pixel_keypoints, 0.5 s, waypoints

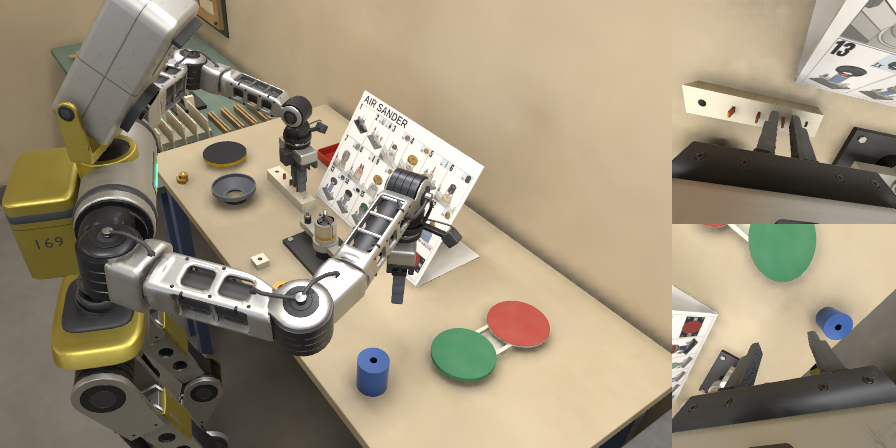R 115 109 1114, 0 79 62, -13 61 -78, 64. L -95 -102 1564, 0 79 62, 55 52 -66, 17. Base. Camera 934, 0 -79 -62

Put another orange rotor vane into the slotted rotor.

L461375496464438500461433493 B500500500
